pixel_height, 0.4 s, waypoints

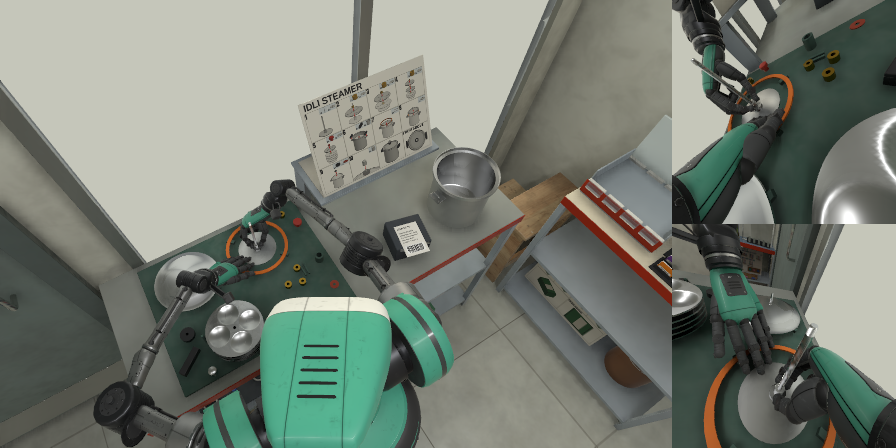R -261 1214 703, 3 93 -36, -100 0 -7, 12, tips 15 34 123, 23 62 125, 6 61 124, -10 40 66, -21 39 59. L -326 1243 555, -4 100 -6, -49 -7 -87, 28, tips 56 -104 74, 26 -141 101, 4 -154 101, -17 -145 98, -39 -120 89. Base. Camera 1252, 0 84 54, 100 0 0

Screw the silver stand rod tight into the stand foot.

R257242036500550500488t501507499i500496499m499497499r500500495l500500496 L232288007499500501499t500500500i500497496m500502503r500500501l499497496
